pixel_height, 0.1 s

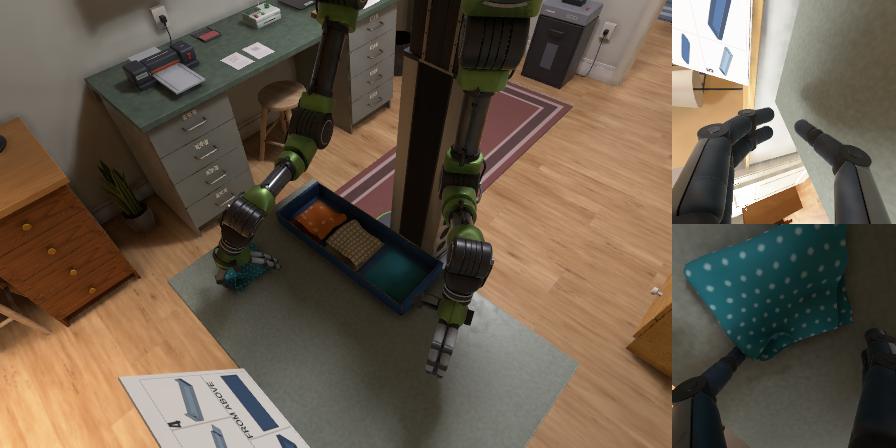R -307 926 594, 8 100 4, 91 -9 41, 123, tips 0 -50 146, 12 89 139, -12 90 139. L 149 829 302, -37 42 -83, 17 91 38, 22, tips 0 20 146, 12 -19 147, -12 -19 147. Base. Camera 950, -5 77 64, 100 7 0

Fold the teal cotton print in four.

R247277024500500500501t500500500i500500500m500500500 L435366121500500500501t500501500i500499500m500500500 B500500500
